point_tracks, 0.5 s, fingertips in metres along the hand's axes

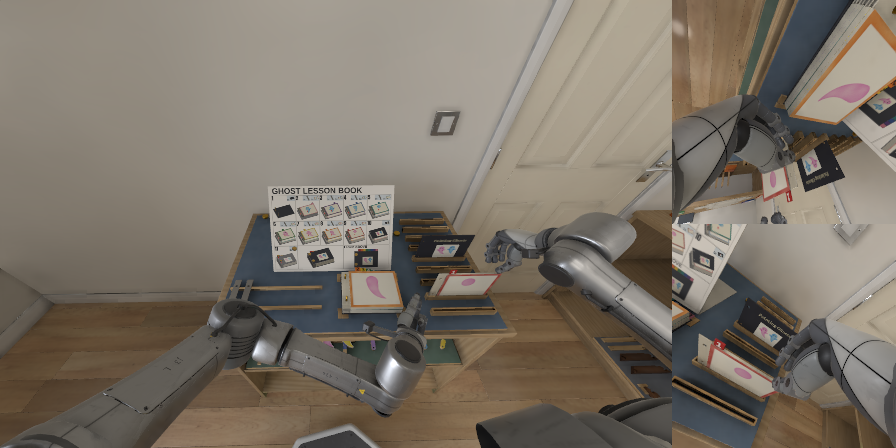R 438 108 613, 0 75 66, -2 -66 75, 18, tips 16 33 134, 25 68 135, 6 68 135, -12 69 131. L 225 216 630, 48 -64 60, -16 -73 -66, 10, tips 16 -37 134, 25 -64 136, 7 -63 135, -11 -44 67. Base. Head -12 41. Camera 1466, 0 -75 -66
0: (518.7, 230.7, 0.534)
1: (499.0, 268.4, 0.598)
2: (491.2, 257.2, 0.627)
3 thumb: (0.016, 0.033, 0.134)
4 index: (0.025, 0.068, 0.135)
5 middle: (0.006, 0.068, 0.135)
6 ring: (-0.012, 0.069, 0.131)
10: (402.1, 340.5, 0.559)
11: (415.3, 297.0, 0.620)
12: (414.5, 302.4, 0.640)
13 thumb: (0.016, -0.037, 0.134)
14 index: (0.025, -0.064, 0.136)
15 middle: (0.007, -0.063, 0.135)
16 ring: (-0.011, -0.044, 0.067)
base: (0.000, 0.000, 0.000)
head: (-0.205, 0.724)

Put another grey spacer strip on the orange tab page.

0: (518.9, 230.8, 0.533)
1: (499.1, 268.4, 0.598)
2: (491.3, 257.3, 0.627)
3 thumb: (0.016, 0.034, 0.134)
5 middle: (0.006, 0.068, 0.136)
10: (401.3, 336.8, 0.533)
11: (414.9, 291.4, 0.595)
12: (414.0, 298.4, 0.618)
13 thumb: (0.016, -0.034, 0.134)
14 index: (0.026, -0.066, 0.135)
15 middle: (0.007, -0.067, 0.135)
16 ring: (-0.011, -0.043, 0.071)
